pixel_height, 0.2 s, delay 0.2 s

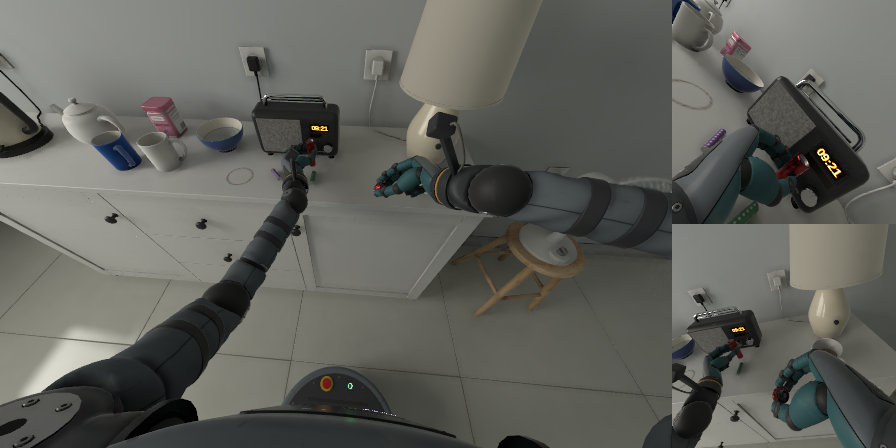R 97 324 345, -68 69 24, 39 6 92, 18, tips 15 30 124, 23 62 125, 6 63 125, -10 42 56, -22 41 51. L -81 402 583, 54 14 83, 84 -3 -54, 16, tips 15 -31 124, 24 -62 125, 7 -62 124, -10 -43 56, -22 -42 51. Camera 467, 0 79 61, 100 0 0

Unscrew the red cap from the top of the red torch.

R382186143500500500485t500512497i499494498m500493497r500500500l500500500 L308154054502500500485t503479493i498510497m499509496r500500500l500500500
